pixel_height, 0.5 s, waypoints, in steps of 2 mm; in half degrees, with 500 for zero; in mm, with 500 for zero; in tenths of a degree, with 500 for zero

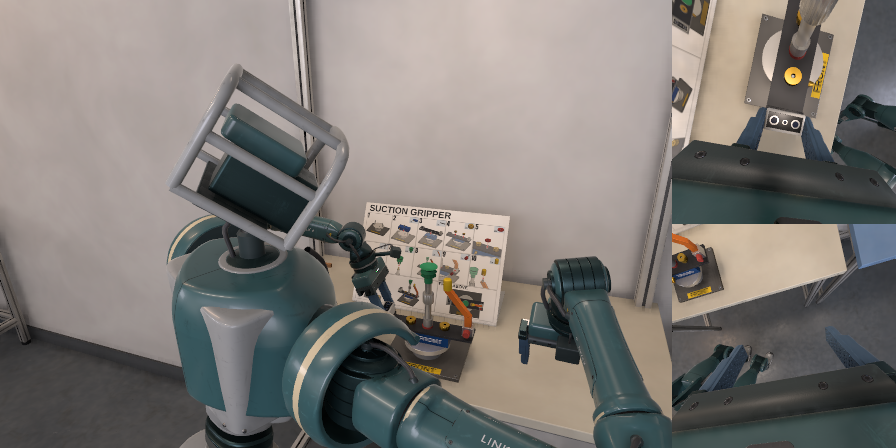R 332 540 657, 17 92 35, 90 -1 -44, 110. L 86 711 1106, 37 91 -16, -40 0 -92, 47. Base. Camera 1644, -2 39 92, 100 6 0

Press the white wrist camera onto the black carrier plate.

L386311462500500500490
